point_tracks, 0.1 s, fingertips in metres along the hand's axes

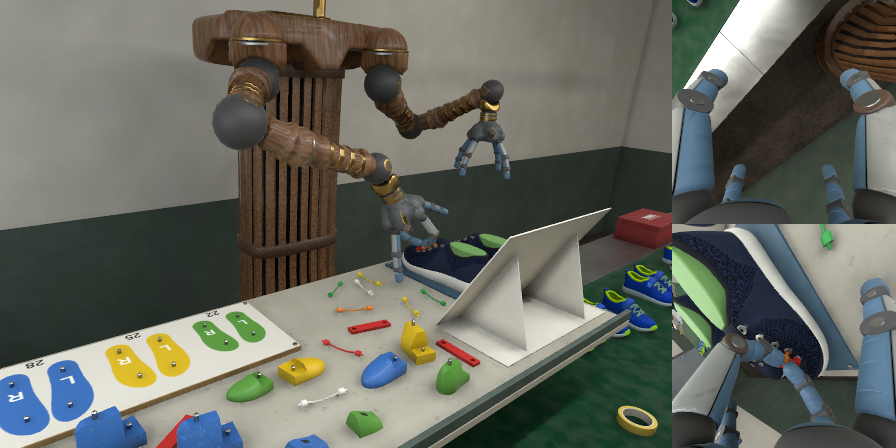R 249 60 1382, 52 72 46, -64 -3 76, 5, tips 0 -12 162, 131 0 169, 0 13 163, -132 0 169. L 544 -206 1824, -5 95 31, -79 15 -60, 195, tips 0 110 179, 110 0 179, 0 -110 179, -110 0 179. Base. Camera 557, 4 -95 -31
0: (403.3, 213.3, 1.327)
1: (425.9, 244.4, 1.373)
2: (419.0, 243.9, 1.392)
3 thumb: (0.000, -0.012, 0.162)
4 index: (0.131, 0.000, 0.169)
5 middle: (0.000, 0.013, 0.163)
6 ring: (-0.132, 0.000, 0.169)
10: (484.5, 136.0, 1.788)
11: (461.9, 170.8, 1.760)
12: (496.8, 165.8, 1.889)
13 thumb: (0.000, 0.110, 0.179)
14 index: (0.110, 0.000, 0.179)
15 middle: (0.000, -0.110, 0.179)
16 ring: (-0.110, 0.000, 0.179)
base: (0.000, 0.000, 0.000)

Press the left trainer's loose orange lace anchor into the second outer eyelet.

0: (403.3, 214.3, 1.327)
1: (425.2, 245.3, 1.375)
2: (419.7, 244.9, 1.390)
3 thumb: (0.000, -0.010, 0.161)
5 middle: (0.001, 0.010, 0.161)
10: (484.5, 136.0, 1.787)
11: (461.9, 170.8, 1.760)
12: (496.8, 165.8, 1.889)
